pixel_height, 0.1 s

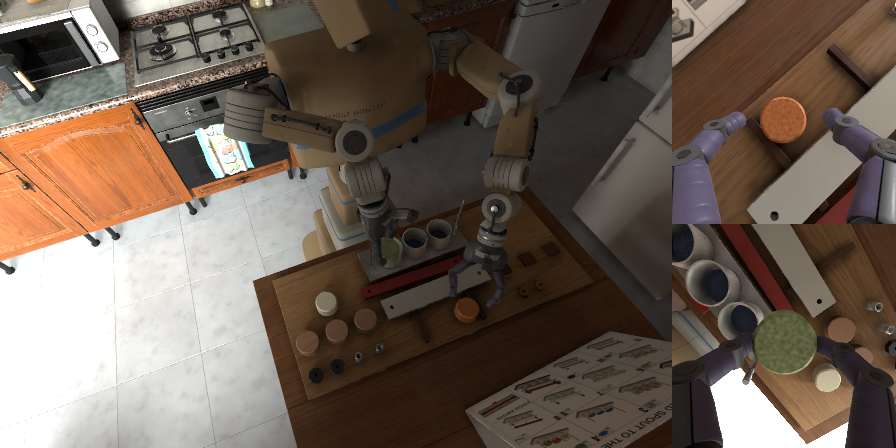R 63 757 453, 20 98 -6, -30 0 -96, 51, tips 0 -34 146, 0 34 146. L 268 869 374, -20 82 -54, -94 0 34, 70, tips 0 43 146, 0 -43 147. Base. Camera 963, -6 82 57, 100 7 0

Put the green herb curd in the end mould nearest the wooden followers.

R388240179500496500485t500513497i500480495 L471298090498499500499t500500500i500500500
